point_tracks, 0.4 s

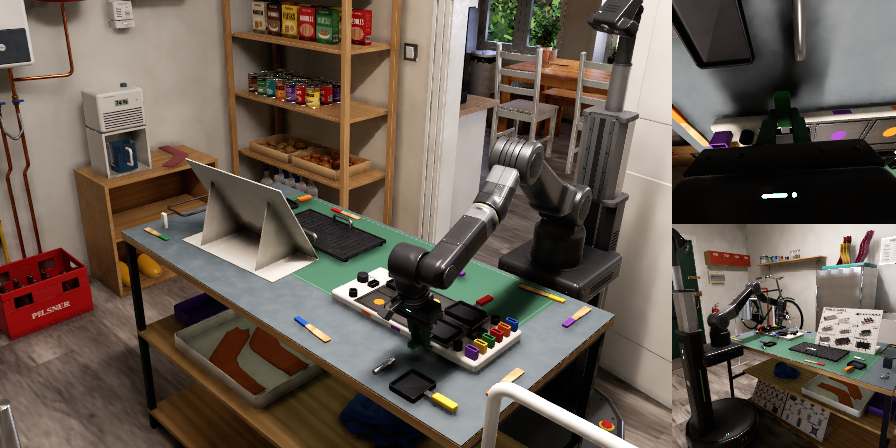R 194 263 1459, 18 81 56, -70 -29 65, 19. Base. Camera 875, 1 -92 -40
0: (414.0, 298.6, 1.392)
1: (426.5, 341.1, 1.446)
2: (413.0, 334.0, 1.472)
base: (0.000, 0.000, 0.000)

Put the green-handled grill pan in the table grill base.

0: (414.1, 296.6, 1.390)
1: (428.8, 340.5, 1.439)
2: (410.8, 331.1, 1.473)
